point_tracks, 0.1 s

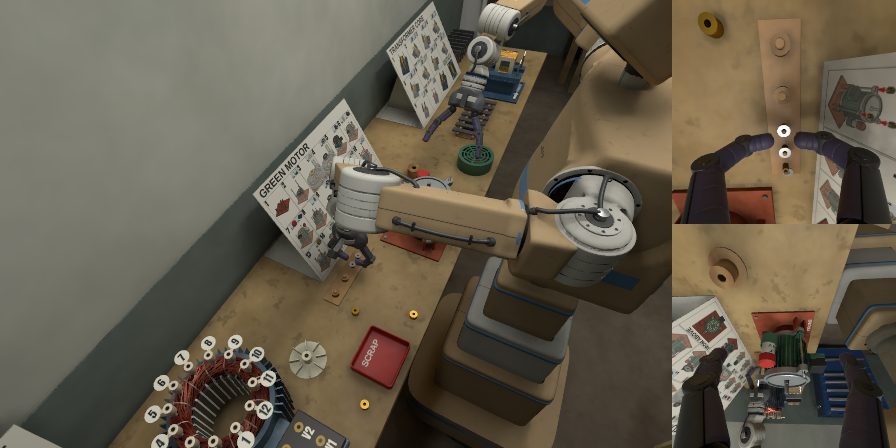R 314 -213 1048, -23 90 36, 82 38 -43, 126, tips 0 -75 146, 0 74 147. L 42 99 1012, 9 65 76, -87 -32 38, 20, tips 0 18 130, 0 -18 131. Base. Camera 862, -9 -65 -76
0: (466.5, 99.3, 1.005)
1: (426.1, 136.9, 1.079)
2: (477.4, 152.6, 1.017)
3: (0.000, -0.075, 0.146)
4: (0.000, 0.074, 0.147)
10: (348.3, 231.8, 0.921)
11: (344.5, 258.0, 1.019)
12: (357.9, 263.5, 1.004)
13: (0.000, 0.018, 0.130)
14: (0.000, -0.018, 0.131)
base: (0.000, 0.000, 0.000)

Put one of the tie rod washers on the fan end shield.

0: (466.6, 99.3, 1.005)
1: (426.2, 136.8, 1.079)
2: (477.3, 152.5, 1.017)
10: (348.5, 233.1, 0.924)
11: (345.0, 259.3, 1.022)
12: (357.8, 264.5, 1.007)
14: (0.000, -0.016, 0.130)
